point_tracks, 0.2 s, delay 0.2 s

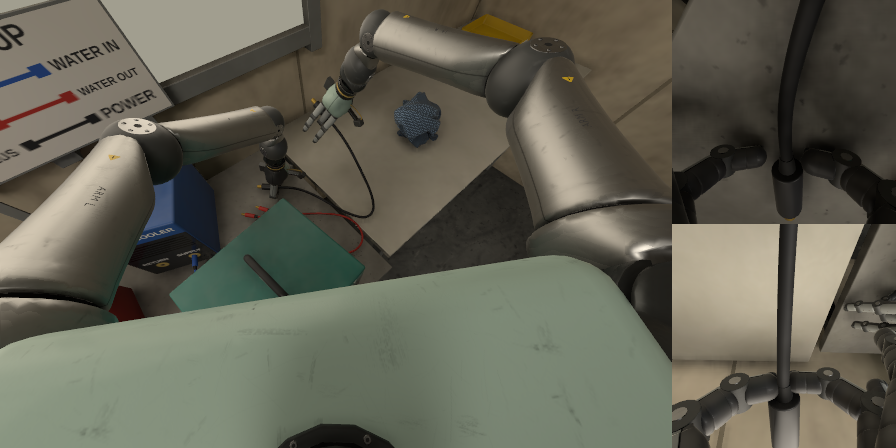R -30 -339 735, -37 12 92, -63 69 -35, 4, tips 0 -12 127, 23 78 145, 0 9 130, -23 78 145. L -217 -135 840, -18 36 92, -16 91 -39, 25, tips 0 22 129, 23 -101 131, 0 -20 130, -23 -103 129. Base. Camera 697, 0 -44 -90
0: (340.2, 95.9, 0.624)
1: (328.3, 117.6, 0.739)
2: (323.6, 121.5, 0.731)
3: (0.000, -0.012, 0.127)
4: (0.023, 0.078, 0.145)
5: (0.000, 0.009, 0.130)
6: (-0.023, 0.078, 0.145)
10: (275.2, 168.5, 0.731)
11: (275.7, 192.2, 0.832)
12: (278.8, 182.1, 0.849)
13: (0.000, 0.022, 0.129)
14: (0.023, -0.101, 0.131)
15: (0.000, -0.020, 0.130)
16: (-0.023, -0.103, 0.129)
base: (0.000, 0.000, 0.000)

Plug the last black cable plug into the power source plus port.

0: (340.1, 95.8, 0.624)
1: (327.9, 117.9, 0.738)
2: (324.0, 121.1, 0.731)
3: (0.000, 0.004, 0.117)
5: (0.000, -0.019, 0.108)
6: (-0.023, 0.077, 0.145)
10: (275.2, 168.7, 0.731)
11: (276.2, 190.9, 0.835)
12: (278.4, 183.6, 0.847)
13: (0.000, 0.016, 0.129)
14: (0.023, -0.103, 0.128)
15: (0.000, -0.013, 0.130)
16: (-0.023, -0.102, 0.129)
